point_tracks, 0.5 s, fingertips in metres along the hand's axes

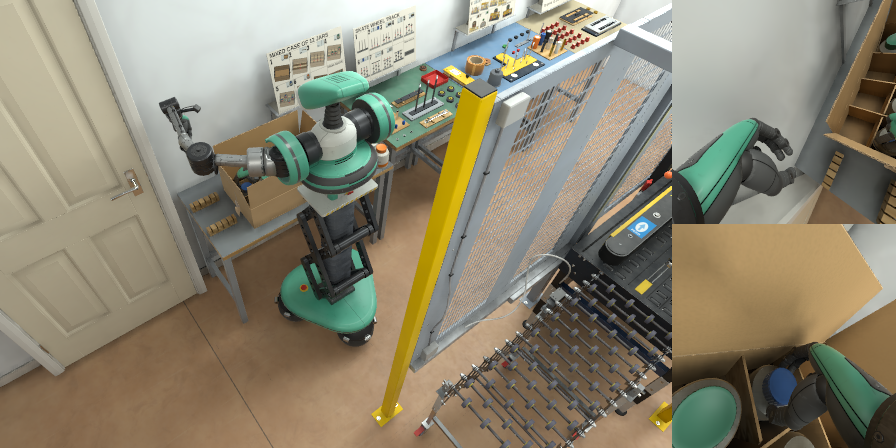R -426 -177 2259, -1 62 78, -99 -13 9, 56, tips 16 11 124, 24 82 125, 6 82 125, -10 43 57, -22 41 51. L -654 -376 2079, 2 81 59, 10 58 -81, 17, tips 15 -31 124, 24 -62 125, 6 -63 125, -10 -40 66, -21 -39 59. Base. Camera 1765, 1 -63 -78
0: (242.3, 168.1, 2.165)
1: (253.6, 187.0, 2.256)
2: (238.2, 185.0, 2.263)
3 thumb: (0.016, 0.011, 0.124)
4 index: (0.024, 0.082, 0.125)
5 middle: (0.006, 0.082, 0.125)
6 ring: (-0.010, 0.043, 0.057)
7 little: (-0.022, 0.041, 0.051)
10: (180.6, 111.8, 2.009)
11: (185.7, 139.5, 2.065)
12: (187.0, 135.8, 2.094)
13 thumb: (0.015, -0.031, 0.124)
14 index: (0.024, -0.062, 0.125)
15 middle: (0.006, -0.063, 0.125)
16 ring: (-0.010, -0.040, 0.066)
17 little: (-0.021, -0.039, 0.059)
base: (0.000, 0.000, 0.000)

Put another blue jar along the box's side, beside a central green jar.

0: (241.9, 165.2, 2.151)
1: (253.6, 184.3, 2.241)
2: (237.3, 182.3, 2.248)
3 thumb: (0.015, 0.009, 0.124)
4 index: (0.024, 0.085, 0.125)
5 middle: (0.006, 0.084, 0.125)
6 ring: (-0.010, 0.040, 0.064)
7 little: (-0.021, 0.040, 0.058)
10: (180.6, 111.8, 2.009)
11: (185.7, 139.5, 2.064)
12: (187.0, 135.8, 2.094)
15 middle: (0.007, -0.063, 0.125)
17 little: (-0.021, -0.040, 0.059)
